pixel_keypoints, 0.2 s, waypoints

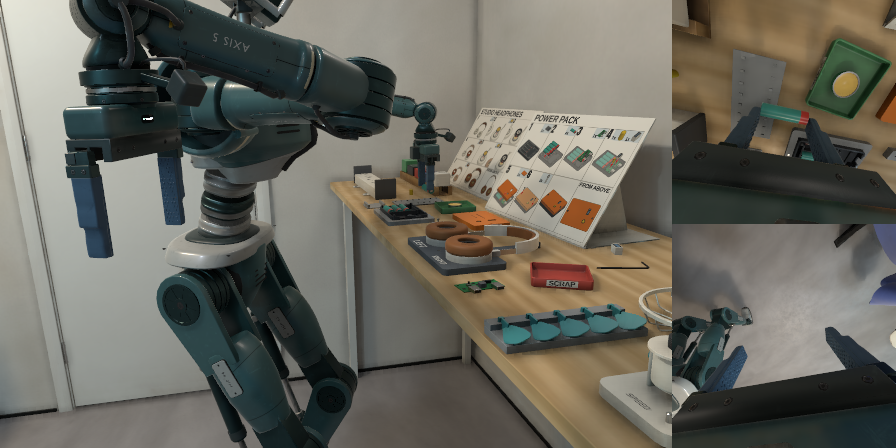R -196 3 532, 4 97 24, -27 25 -93, 110. L 269 -120 1582, 5 97 25, 17 24 -96, 64. Base. Camera 1200, -4 -97 -24

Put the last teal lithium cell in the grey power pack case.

R289322500 L583381477587445480579439475 B500500500
